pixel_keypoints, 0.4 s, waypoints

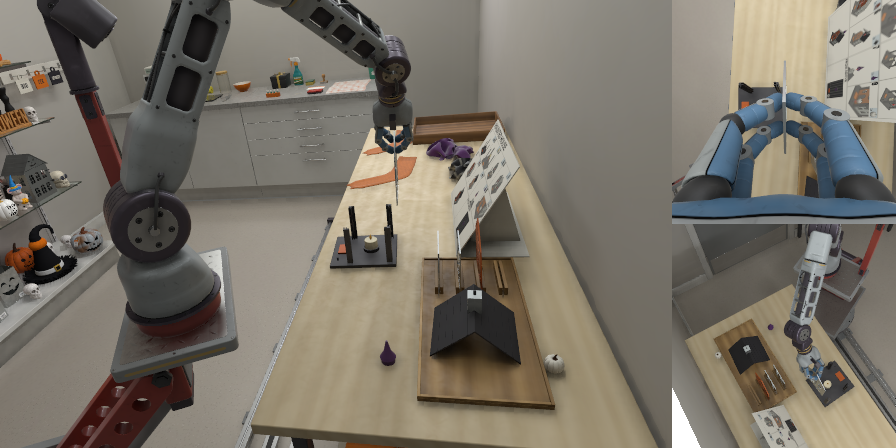R 148 -205 1128, 15 52 84, 99 -3 -15, 0, tips 18 -6 146, 18 8 147, -18 7 146, -18 -6 146. Base. Camera 702, -12 -88 -46

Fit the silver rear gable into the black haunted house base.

R545357542544405538552404538t500514493i500480489m500481490r500516491 B500500500
